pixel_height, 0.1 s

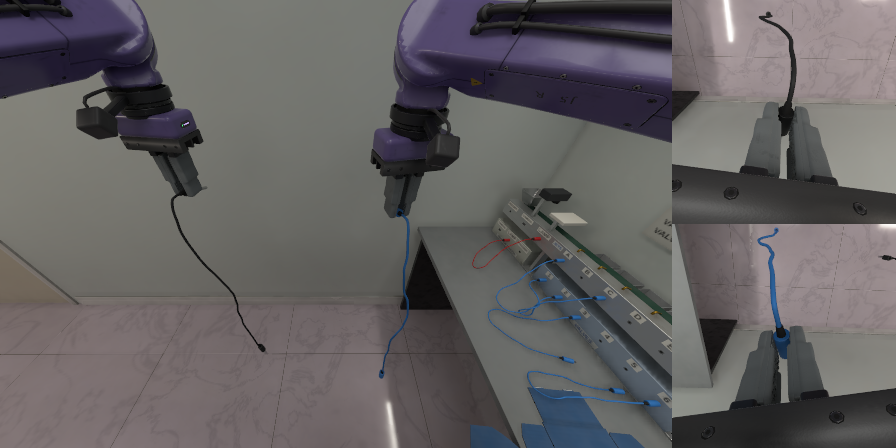R 102 208 313, -1 100 4, -97 0 -22, 13. L -263 192 352, 0 100 4, -99 0 16, 12. Base. Head 0 38. Camera 787, 0 62 79, 100 0 0

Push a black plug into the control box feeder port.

R396206579500500500487 L186186595500500500488 B505500501 E500500
